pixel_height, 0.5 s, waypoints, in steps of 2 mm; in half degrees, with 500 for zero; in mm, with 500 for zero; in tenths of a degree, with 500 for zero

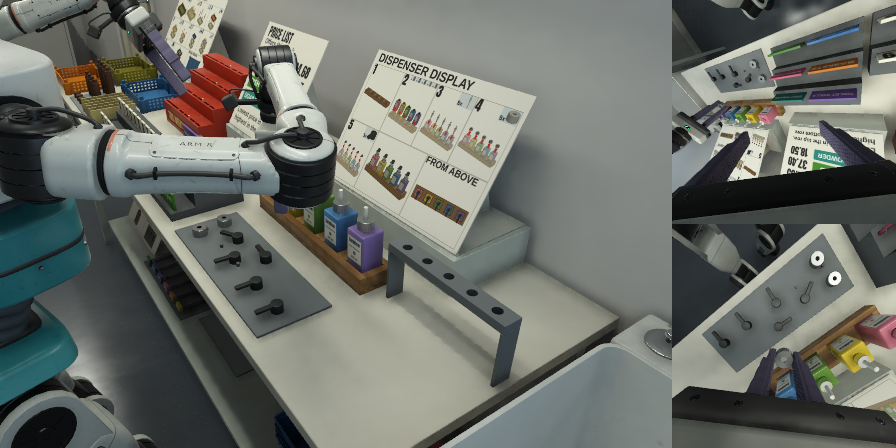R -101 490 908, 0 100 0, 21 0 98, 30. L -356 355 1237, 59 77 -22, -33 48 81, 128. Base. Camera 1445, 0 51 86, 100 0 0

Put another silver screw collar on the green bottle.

R290174498500433499470 B500500500
